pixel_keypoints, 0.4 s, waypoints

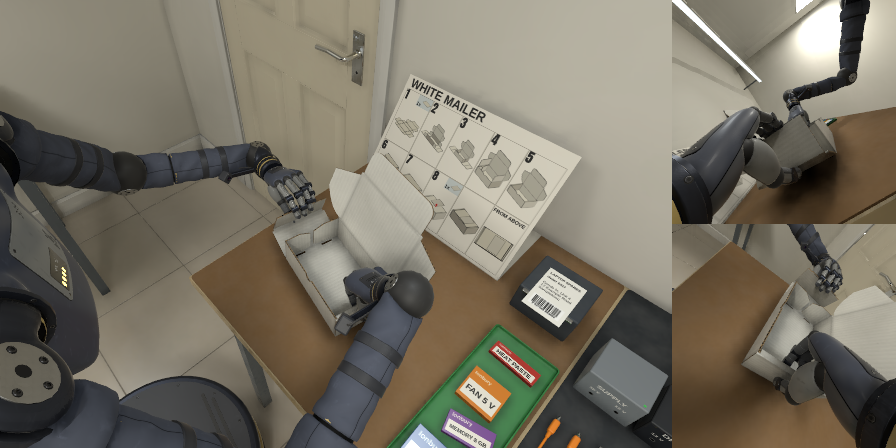R 46 170 826, 1 65 76, -49 -65 57, 0, tips 16 33 122, 18 51 120, 6 46 60, -10 43 56, -22 41 51. L -92 -18 950, 46 88 -7, -29 23 93, 54, tips 15 -10 125, 21 -80 125, 4 -77 125, -13 -84 122, -28 -83 109. Base. Camera 1569, 1 -67 -75

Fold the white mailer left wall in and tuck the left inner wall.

R525588520523640520519632516t504533485i504482490m500499503r500500500l500500500 L437418503457493505464480499t500502500i500498500m500498500r500498500l500499500 B500500500
